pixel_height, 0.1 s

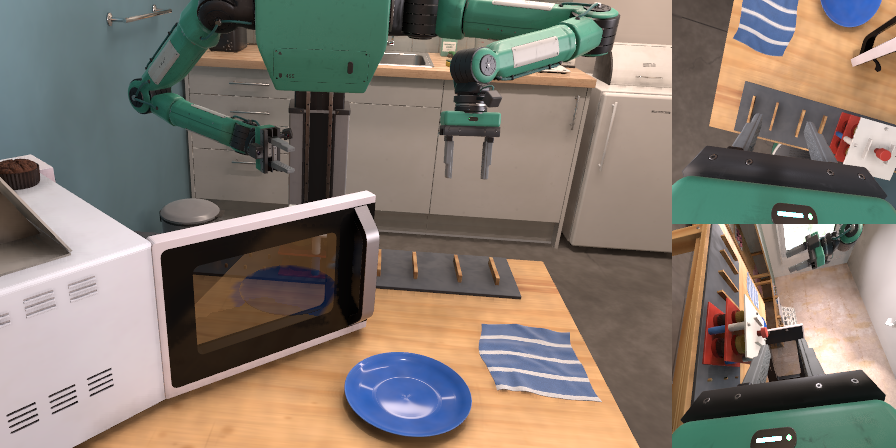R -95 439 1361, 60 0 -80, 0 -100 0, 42. L 280 381 1141, 1 97 -26, -100 0 -3, 62. Base. Camera 634, 2 41 91, 100 -4 0

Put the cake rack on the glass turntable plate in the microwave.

R288158195500500500500 L466172252500500500500 B527469524
